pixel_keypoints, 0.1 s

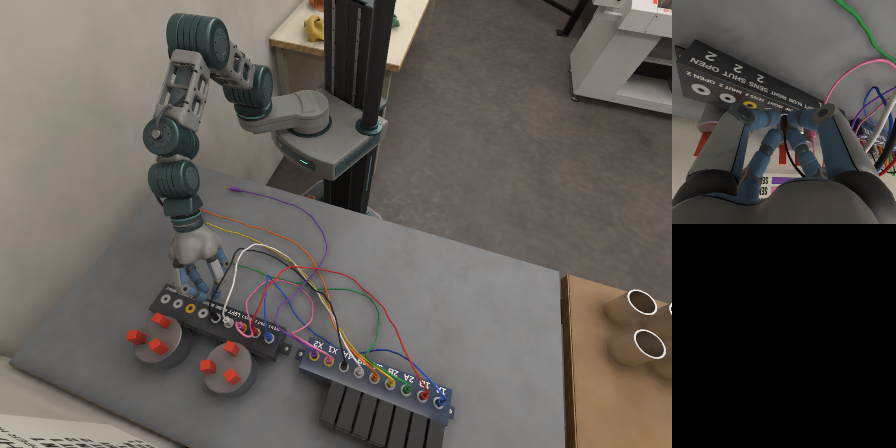R -288 150 746, 10 91 41, 83 15 -53, 20, tips 0 -20 158, 19 0 158, 0 19 158, -19 0 157. Base. Camera 806, 2 -56 -83

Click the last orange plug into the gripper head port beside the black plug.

R352498493360562506374570507t500497500i504500500m500504500r497500500 B500500500
